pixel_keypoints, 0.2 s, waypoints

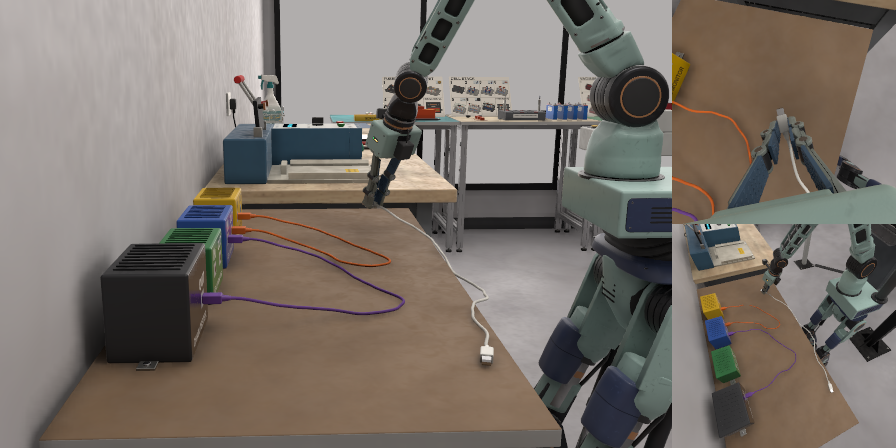R 85 -58 1570, -23 80 55, 82 -14 55, 16. Base. Camera 1244, 0 -97 -23

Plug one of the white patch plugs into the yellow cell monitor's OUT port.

R539389508519459506524458502 B500500500
